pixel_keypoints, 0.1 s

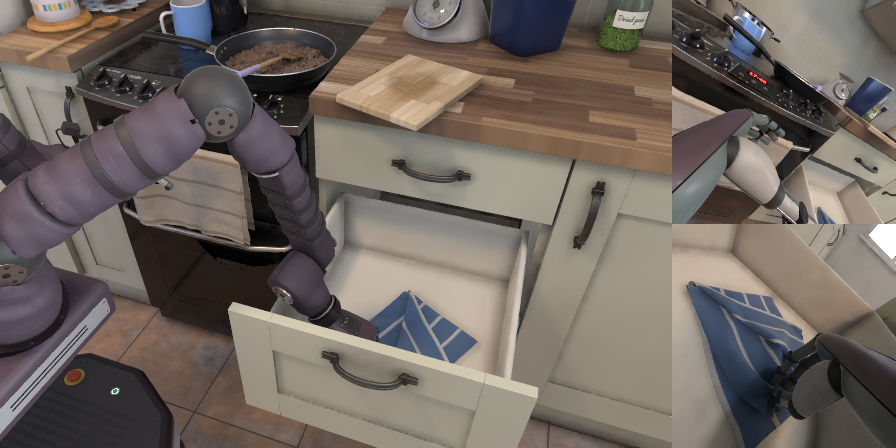R 38 275 1075, 1 77 63, 97 14 -18, 0, tips 15 40 138, 24 51 141, 3 47 141, -13 48 136, -28 51 121. L -303 -114 1033, 94 30 16, -8 64 -76, 114, tips 15 24 137, 21 -109 141, 4 -109 140, -13 -110 136, -28 -111 118. Camera 1391, 0 -77 -64

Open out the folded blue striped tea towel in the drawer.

R519644500507700502529706498t500480501i497513499m501517500r501510499l501510499 L280380500
